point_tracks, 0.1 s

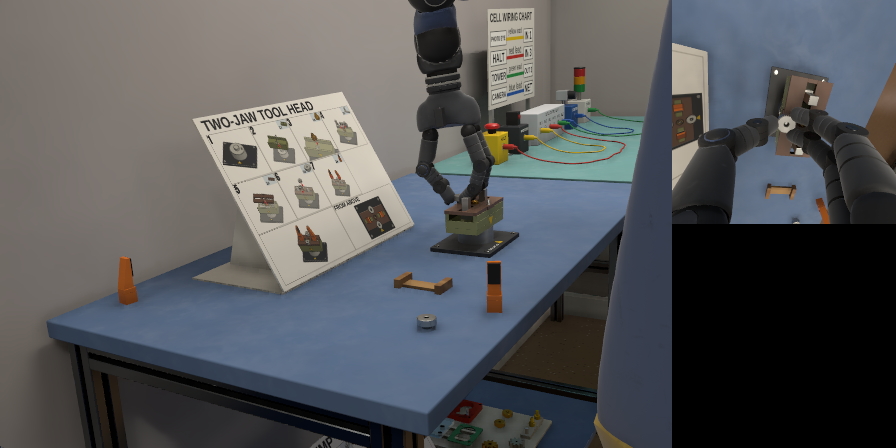R 216 -56 1298, 17 97 19, 88 -6 -47, 12, tips 0 -18 176, 15 18 177, -15 14 177. Camera 1233, -7 -97 -25
0: (448.0, 123.2, 1.275)
1: (448.9, 191.7, 1.305)
2: (466.2, 190.2, 1.290)
3: (0.000, -0.018, 0.176)
4: (0.015, 0.018, 0.177)
5: (-0.015, 0.014, 0.177)

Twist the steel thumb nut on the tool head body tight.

0: (448.5, 122.8, 1.276)
1: (452.4, 191.0, 1.303)
2: (463.4, 190.1, 1.293)
3: (0.000, 0.004, 0.166)
4: (0.015, 0.001, 0.170)
5: (-0.015, -0.002, 0.170)
